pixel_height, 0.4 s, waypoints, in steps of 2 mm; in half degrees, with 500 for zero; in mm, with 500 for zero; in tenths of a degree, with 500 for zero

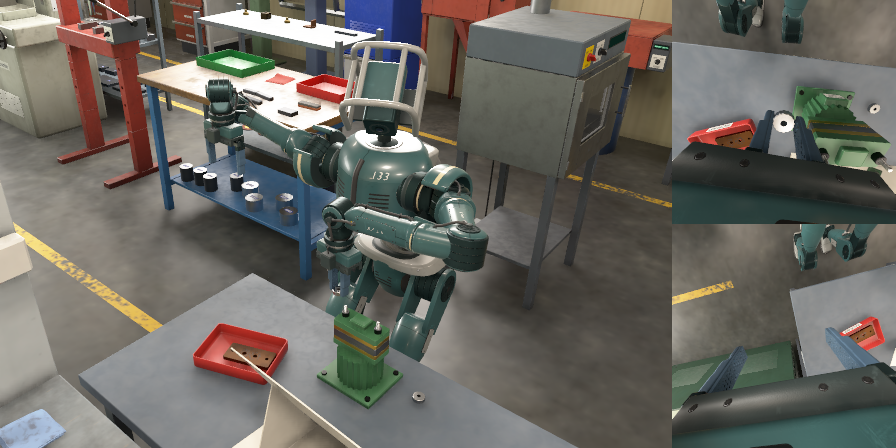R -300 702 1554, 0 100 0, 76 0 -65, 110. L 11 884 1227, 1 100 -1, 68 -1 -74, 28. Base. Camera 1867, 0 50 87, 100 0 0

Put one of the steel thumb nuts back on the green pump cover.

R225163582 L341281512499392500472 B500500500
